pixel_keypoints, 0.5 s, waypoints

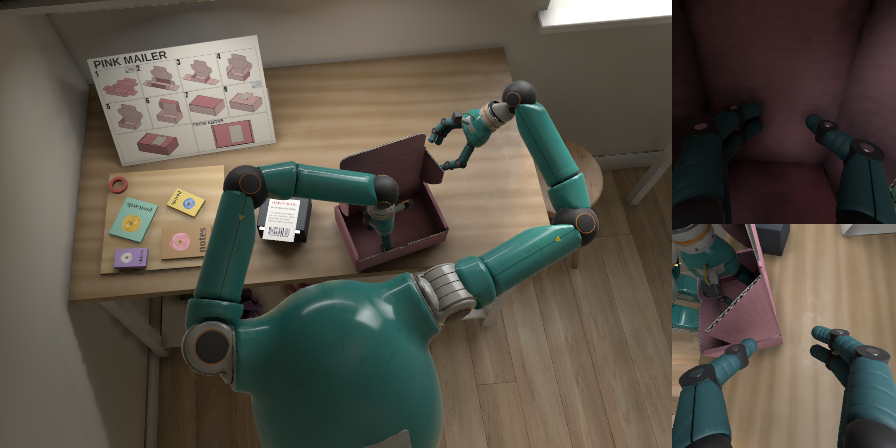R 252 -171 1539, -61 43 66, -16 -89 43, 60, tips 0 -39 145, 12 38 146, -12 37 146. L 108 29 1613, 3 42 91, 34 85 -41, 48, tips 0 33 145, 12 -32 146, -12 -32 146. Base. Camera 2286, -3 -44 -90

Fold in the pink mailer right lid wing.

R641352501608414500599369502t500500500i500500500m500500500 L543489509546532510538507506t500492499i500507499m500507499 B500500500
